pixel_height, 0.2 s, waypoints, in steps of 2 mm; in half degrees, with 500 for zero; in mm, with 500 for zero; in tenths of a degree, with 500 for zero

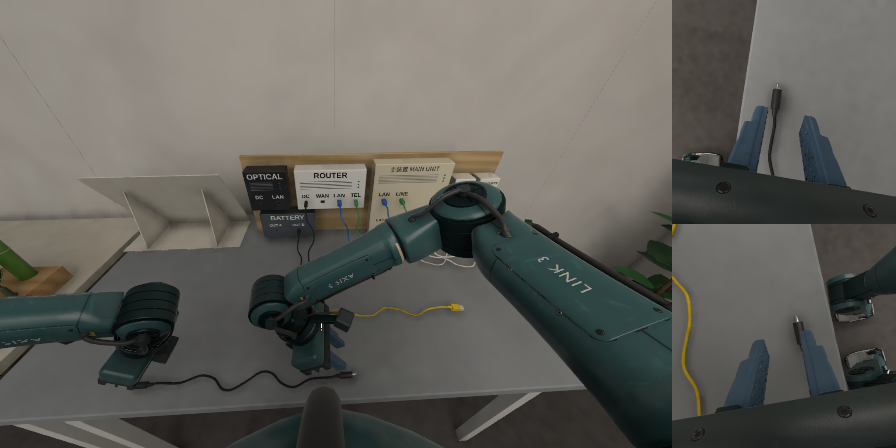R 5 475 204, 48 87 2, 5 0 -100, 30. L -365 456 178, -53 85 1, 2 0 100, 31. Base. Camera 1327, 0 60 80, 100 0 0

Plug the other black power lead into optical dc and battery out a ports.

R324359426500500496500 L147367429500492500500 B499500500
